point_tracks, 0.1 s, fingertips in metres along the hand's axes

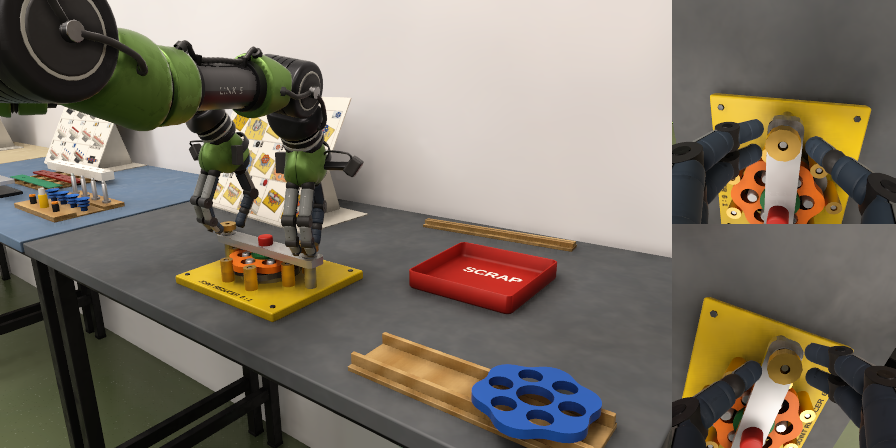R -40 25 841, 2 98 22, -27 21 -94, 36, tips 0 -27 145, 12 26 147, -12 25 147. L -187 -5 969, -1 97 24, 69 -17 71, 35, tips 0 27 145, 12 -25 146, -12 -26 147. Base. Camera 1202, -4 -96 -29
0: (305.4, 159.5, 0.815)
1: (313.9, 235.5, 0.867)
2: (302.0, 244.6, 0.815)
3 thumb: (0.000, -0.027, 0.145)
4 index: (0.012, 0.026, 0.147)
5 middle: (-0.012, 0.025, 0.147)
10: (223.7, 150.2, 0.940)
11: (239.3, 217.6, 0.988)
12: (212.9, 222.9, 0.949)
13 thumb: (0.000, 0.027, 0.145)
14 index: (0.012, -0.025, 0.146)
15 middle: (-0.012, -0.026, 0.147)
base: (0.000, 0.000, 0.000)

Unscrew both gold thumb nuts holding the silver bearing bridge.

0: (305.5, 160.1, 0.814)
1: (313.2, 236.7, 0.863)
2: (303.3, 244.5, 0.819)
3 thumb: (0.000, -0.023, 0.146)
4 index: (0.012, 0.020, 0.147)
5 middle: (-0.012, 0.020, 0.147)
10: (223.6, 150.8, 0.941)
11: (237.1, 218.6, 0.985)
12: (215.2, 223.0, 0.953)
13 thumb: (0.000, 0.022, 0.145)
14 index: (0.012, -0.020, 0.146)
15 middle: (-0.012, -0.021, 0.147)
